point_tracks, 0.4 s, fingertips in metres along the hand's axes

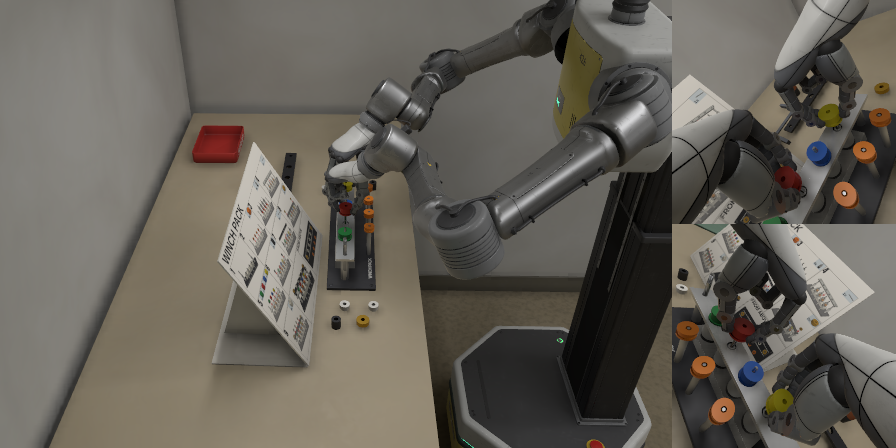R 26 -99 1608, -7 79 61, -88 24 -42, 19, tips 15 31 134, 25 66 135, 7 67 135, -11 47 61. L 23 -41 1516, -4 79 61, 85 35 -39, 18, tips 15 -30 134, 26 -63 136, 6 -66 134, -11 -46 60. Base. Camera 988, 0 -81 -59
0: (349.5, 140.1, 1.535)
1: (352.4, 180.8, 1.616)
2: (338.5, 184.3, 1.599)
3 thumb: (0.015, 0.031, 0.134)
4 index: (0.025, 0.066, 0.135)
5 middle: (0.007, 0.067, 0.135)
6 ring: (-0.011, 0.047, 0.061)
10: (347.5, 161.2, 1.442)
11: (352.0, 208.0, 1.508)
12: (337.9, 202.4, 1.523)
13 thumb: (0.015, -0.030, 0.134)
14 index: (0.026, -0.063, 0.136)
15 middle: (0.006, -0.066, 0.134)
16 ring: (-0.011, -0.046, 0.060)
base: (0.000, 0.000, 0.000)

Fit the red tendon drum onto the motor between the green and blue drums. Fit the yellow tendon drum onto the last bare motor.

0: (349.4, 140.1, 1.535)
1: (349.7, 181.5, 1.613)
2: (341.1, 183.7, 1.603)
3 thumb: (0.014, 0.041, 0.132)
4 index: (0.025, 0.064, 0.134)
5 middle: (0.006, 0.061, 0.133)
10: (347.5, 162.7, 1.445)
11: (349.2, 208.3, 1.514)
12: (340.6, 204.9, 1.523)
13 thumb: (0.011, -0.043, 0.131)
14 index: (0.024, -0.057, 0.133)
15 middle: (0.006, -0.061, 0.132)
